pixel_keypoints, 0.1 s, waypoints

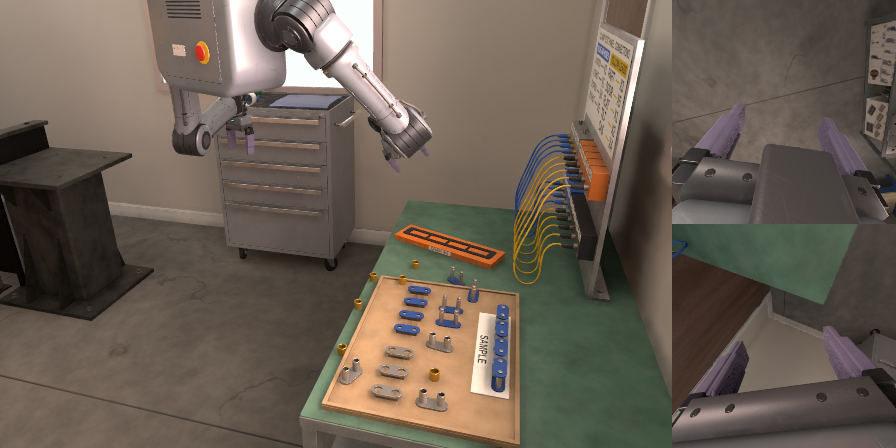R 245 -211 1728, 51 50 70, -84 46 29, 94. L -347 -277 1938, 3 91 41, 73 26 -63, 94. Base. Camera 1539, -2 -91 -41

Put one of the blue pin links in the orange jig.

R581383457607400471580435453 L402338500 B500500500
